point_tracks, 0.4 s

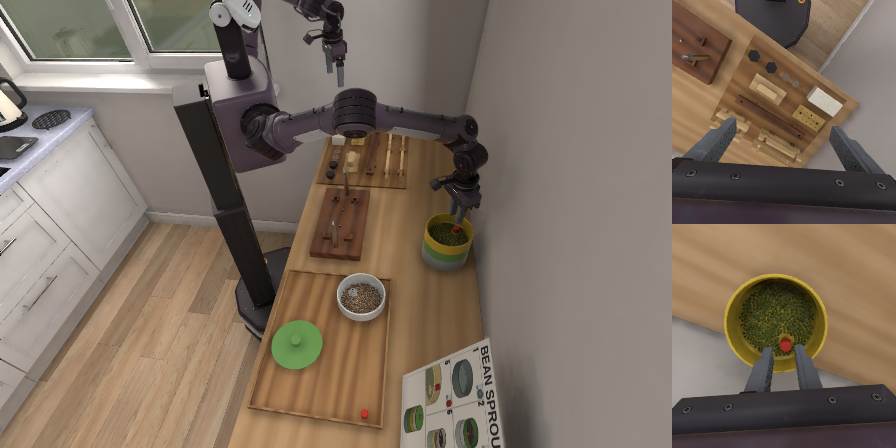R 357 -25 1071, 7 68 73, -31 -68 66, 25. L -3 -528 1288, 6 68 73, -33 -68 66, 110. Base. Camera 956, -7 -68 -73
0: (462.9, 183.8, 0.983)
1: (459.2, 219.5, 1.056)
2: (451.3, 209.5, 1.086)
10: (331.8, 40.1, 1.201)
11: (328.5, 68.1, 1.331)
12: (340.3, 83.0, 1.246)
base: (0.000, 0.000, 0.000)

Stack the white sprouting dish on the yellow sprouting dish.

0: (438.7, 194.3, 0.960)
1: (437.5, 229.8, 1.033)
2: (428.4, 219.8, 1.062)
10: (331.6, 40.1, 1.200)
11: (328.3, 68.1, 1.330)
12: (340.1, 83.0, 1.245)
